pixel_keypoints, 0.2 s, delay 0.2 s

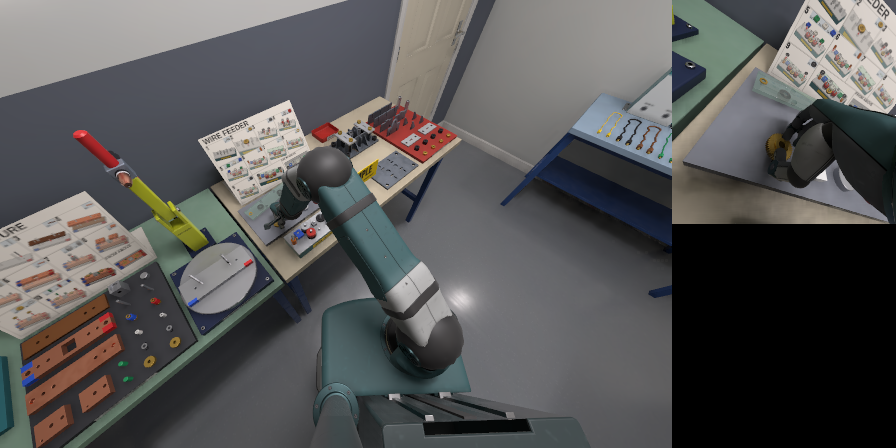R -239 -6 935, -13 59 80, -48 -74 47, 8, tips 18 30 106, 18 63 108, 6 43 71. Base. Head -2 57. Camera 804, 0 -54 -84

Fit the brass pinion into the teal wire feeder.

R440468498442498501441494495t500504499i501495499m500501498 B500500500
